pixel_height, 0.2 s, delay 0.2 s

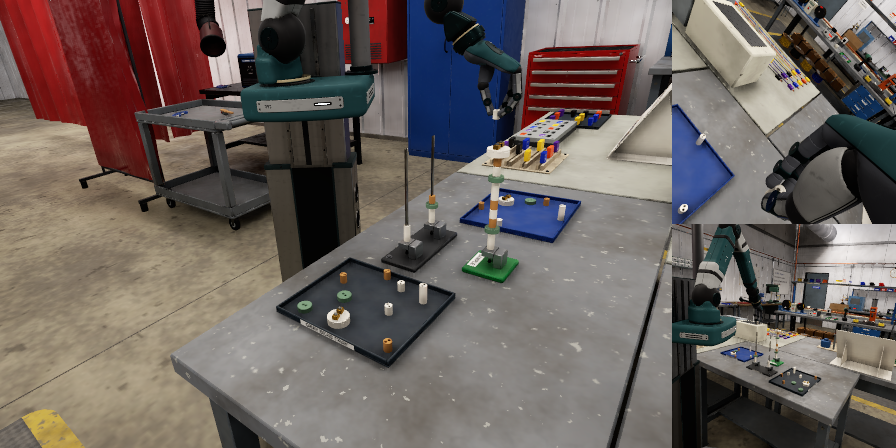R 322 181 913, 0 100 1, 88 0 -47, 5, tips 15 35 124, 22 54 125, 4 57 126. Base. Camera 473, -3 42 91, 100 8 0

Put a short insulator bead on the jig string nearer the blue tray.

R460112291501510501495t501507498i499496498m500497499 B500500500
